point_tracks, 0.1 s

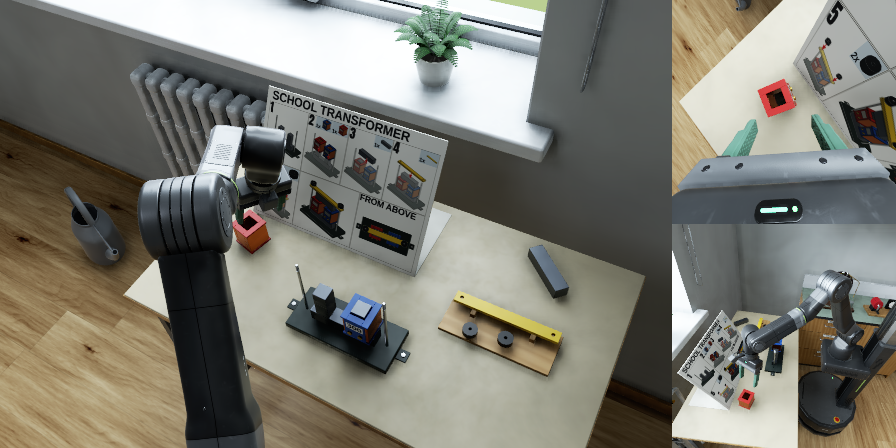R -161 -27 1322, -16 48 87, 88 -33 34, 78. Base. Camera 1110, -10 -63 -77
0: (261.3, 179.5, 1.218)
1: (236.4, 217.6, 1.305)
2: (279.4, 202.8, 1.338)
base: (0.000, 0.000, 0.000)

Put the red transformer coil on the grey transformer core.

0: (252.9, 179.4, 1.228)
1: (231.2, 219.5, 1.314)
2: (270.8, 198.8, 1.351)
